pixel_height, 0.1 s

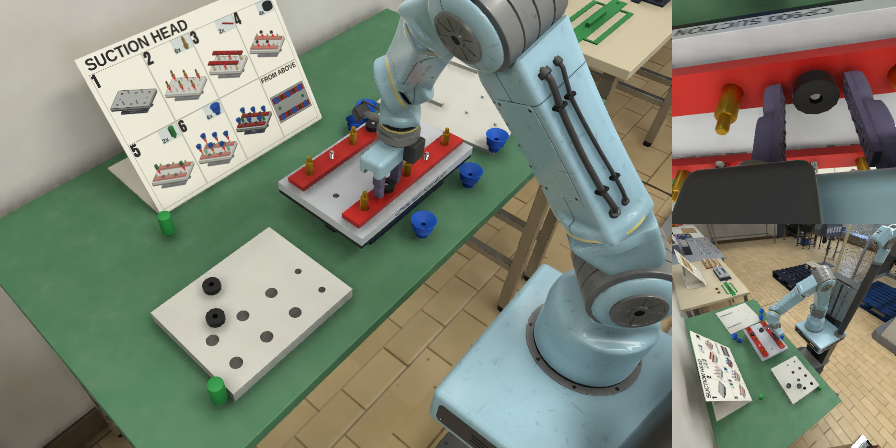R 99 662 726, -1 100 -1, -62 -1 -79, 39. Base. Camera 769, 0 73 68, 100 0 0

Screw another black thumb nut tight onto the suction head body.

R388174107501445501500 B500500500
